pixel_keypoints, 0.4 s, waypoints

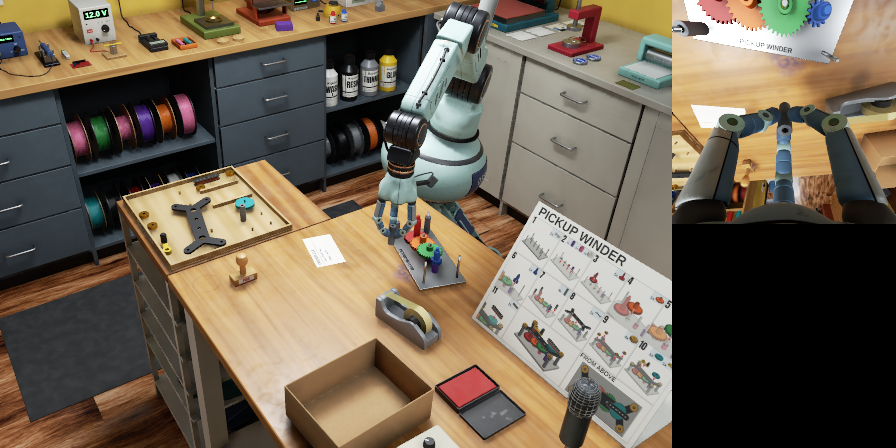R 132 14 1565, -7 86 51, -8 51 -86, 11, tips 0 -13 146, 12 6 146, -12 7 146. Base. Camera 1824, 1 -83 -56

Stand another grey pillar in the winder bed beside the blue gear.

R593455481585521479586527484t500505498i491496495m509496495
